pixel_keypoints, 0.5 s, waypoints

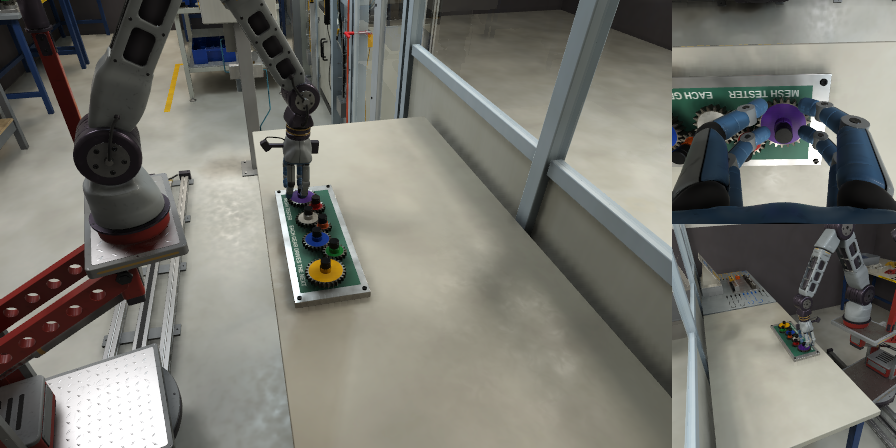R -108 -95 1185, -10 81 58, -20 -59 78, 33, tips 19 -25 146, 18 24 146, -18 25 146, -18 -25 146. Base. Camera 1548, 0 -80 -60

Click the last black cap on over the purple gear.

R461367485460440483456422488t500497500i500504500m500504501r500497500 B500500500
